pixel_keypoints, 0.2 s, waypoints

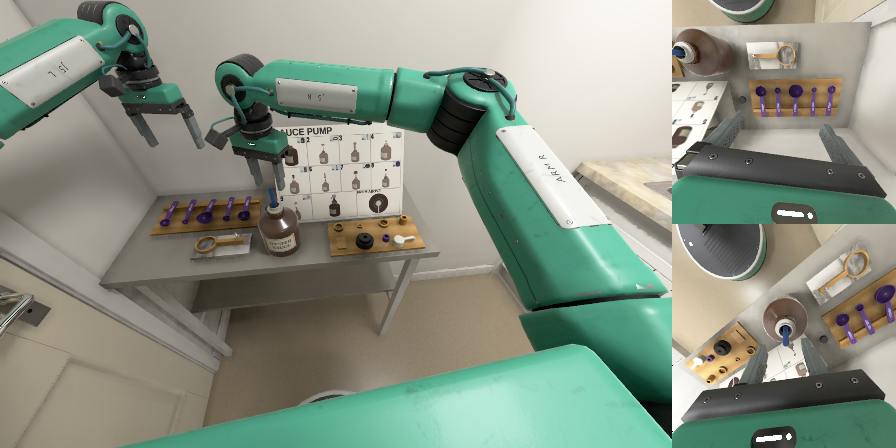R -158 -100 536, 0 69 72, -94 -24 23, 50. L -390 -200 545, 0 69 72, -100 -6 6, 110. Camera 548, 0 -69 -72

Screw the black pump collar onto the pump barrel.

R433354483457435488430427483 L310293500315375500365378500
